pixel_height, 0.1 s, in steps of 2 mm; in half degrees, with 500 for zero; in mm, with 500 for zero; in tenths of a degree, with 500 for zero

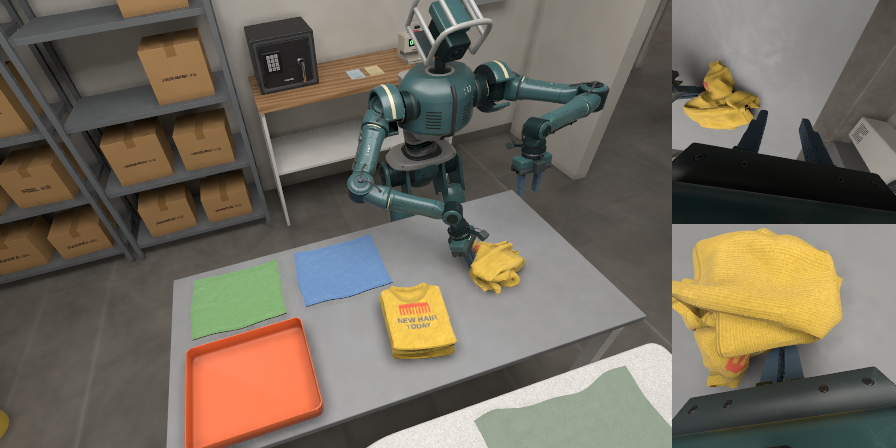R 365 1003 853, 36 91 -22, -52 0 -85, 5. L 559 827 1006, 5 99 -16, 96 0 29, 45. Base. Camera 1818, -6 68 73, 100 9 0

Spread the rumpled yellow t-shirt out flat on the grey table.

R471263406500500500502 L526188495 B500500500
